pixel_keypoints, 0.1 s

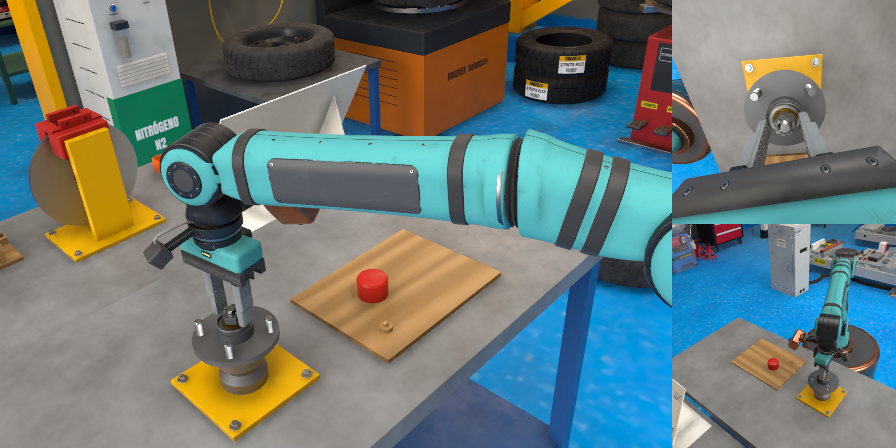R -144 119 893, 7 86 51, -79 -26 55, 40. Camera 689, -7 -86 -51

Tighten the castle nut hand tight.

R381519501417626518374629483
